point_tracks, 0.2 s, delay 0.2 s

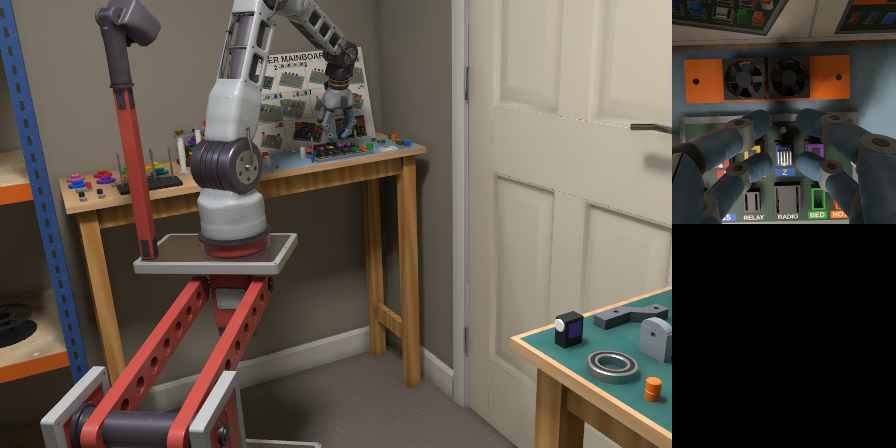R 0 -279 1975, -5 83 55, 91 -19 38, 17, tips 18 -16 147, 18 17 147, -18 17 146, -18 -17 147. Base. Camera 1272, -6 -95 -32
0: (336.9, 95.1, 1.909)
1: (329.4, 132.9, 1.968)
2: (340.3, 131.2, 1.982)
3: (0.018, -0.016, 0.147)
4: (0.018, 0.017, 0.147)
5: (-0.018, 0.017, 0.146)
6: (-0.018, -0.017, 0.147)
base: (0.000, 0.000, 0.000)

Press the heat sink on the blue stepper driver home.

0: (336.9, 94.6, 1.908)
1: (331.7, 132.0, 1.970)
2: (338.0, 131.1, 1.978)
3: (0.018, -0.008, 0.147)
4: (0.018, 0.008, 0.147)
5: (-0.018, 0.009, 0.147)
6: (-0.018, -0.009, 0.147)
